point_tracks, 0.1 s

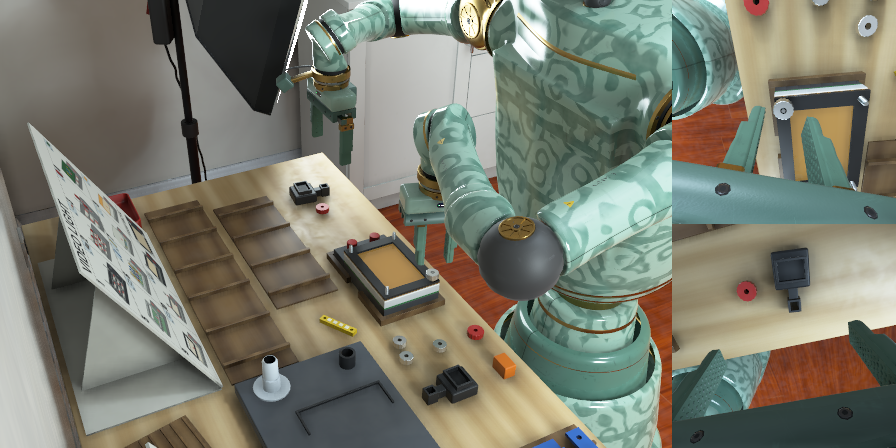R -10 -150 1461, 0 83 57, -44 -51 74, 110. L 152 47 1213, 0 83 56, -99 8 -11, 34. Base. Camera 825, -1 -82 -57
0: (329.9, 83.4, 1.393)
1: (345.4, 158.5, 1.413)
2: (315.3, 128.3, 1.509)
10: (439.1, 187.5, 1.146)
11: (416.0, 254.9, 1.210)
12: (450.3, 252.1, 1.216)
base: (0.000, 0.000, 0.000)

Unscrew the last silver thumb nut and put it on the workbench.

0: (329.7, 83.5, 1.393)
1: (345.3, 158.6, 1.413)
2: (315.2, 128.4, 1.509)
10: (439.0, 187.8, 1.145)
11: (416.1, 255.1, 1.210)
12: (450.3, 252.3, 1.216)
